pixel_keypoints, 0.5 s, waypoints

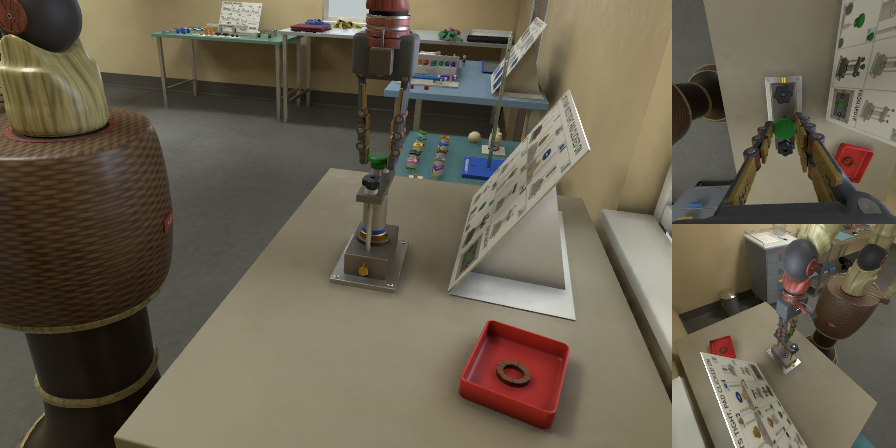R 69 -115 812, -3 89 45, 97 14 -21, 33. Base. Camera 1263, 3 -90 -44

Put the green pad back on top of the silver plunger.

R548273498531386496555390499 B501499500
